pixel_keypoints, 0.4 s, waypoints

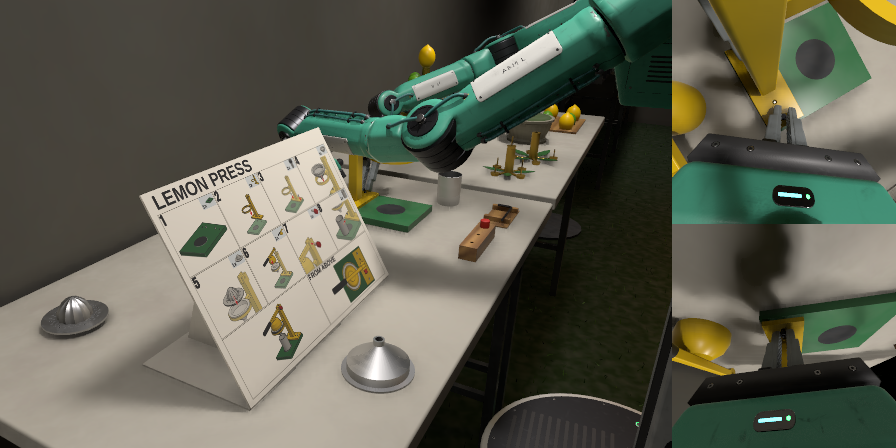R 73 -94 1414, -24 97 -9, 89 19 -41, 9. L 19 -57 1325, 48 72 50, 38 35 -86, 9. Base. Camera 500, 0 -92 -39

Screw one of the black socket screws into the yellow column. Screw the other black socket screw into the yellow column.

R546374496522439507535444496 L479399516507467496506457508 B500500500
